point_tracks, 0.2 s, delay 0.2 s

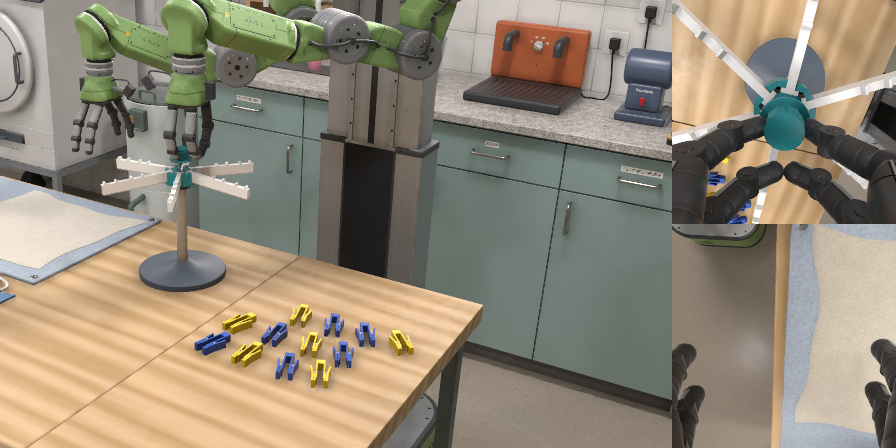R -524 -192 1912, -4 92 38, -40 33 -85, 126, tips 18 -74 147, 18 74 147, -18 74 147, -18 -74 147. L -271 -135 1575, -5 92 38, 26 -35 90, 23, tips 18 20 147, 18 -20 147, -18 -7 143, -18 8 143. Base. Camera 741, 5 -92 -38
0: (99.8, 85.8, 1.867)
1: (123.0, 130.4, 1.975)
2: (81.7, 146.4, 1.850)
3: (0.018, -0.074, 0.147)
4: (0.018, 0.074, 0.147)
5: (-0.018, 0.074, 0.147)
6: (-0.018, -0.074, 0.147)
10: (188.1, 86.7, 1.530)
11: (193.8, 147.1, 1.594)
12: (184.2, 153.5, 1.555)
13: (0.018, 0.020, 0.147)
14: (0.018, -0.020, 0.147)
15: (-0.018, -0.007, 0.143)
16: (-0.018, 0.008, 0.143)
base: (0.000, 0.000, 0.000)

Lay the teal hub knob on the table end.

0: (99.9, 85.7, 1.867)
1: (123.2, 130.4, 1.974)
2: (81.9, 146.3, 1.850)
10: (223.9, 80.6, 1.497)
11: (227.8, 143.7, 1.555)
12: (220.5, 147.8, 1.530)
13: (0.018, 0.014, 0.145)
14: (0.018, -0.011, 0.144)
15: (-0.018, -0.011, 0.144)
16: (-0.018, 0.011, 0.144)
